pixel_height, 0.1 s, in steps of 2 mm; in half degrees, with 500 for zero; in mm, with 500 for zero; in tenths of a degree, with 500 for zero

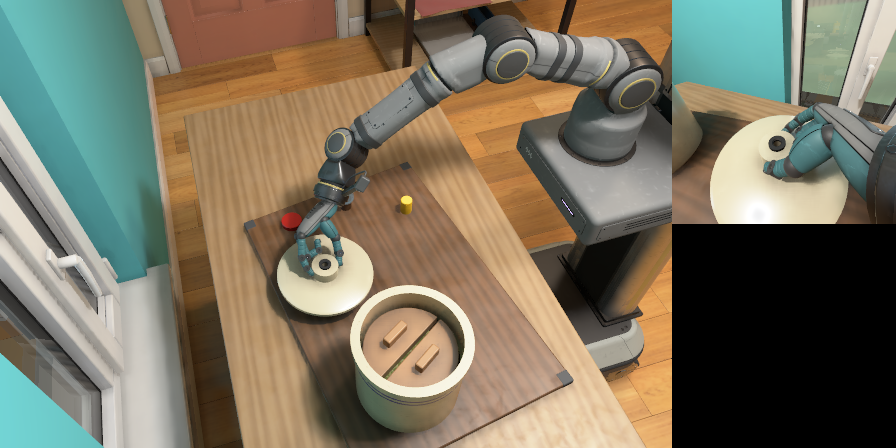R -62 875 599, 26 69 -67, -93 0 -36, 27, tips 10 11 105, 13 65 105, 5 37 56. Base. Camera 1742, -4 78 62, 100 5 0

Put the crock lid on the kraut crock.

R322257445500500500485t506525495i503475493m500500499 B500500500
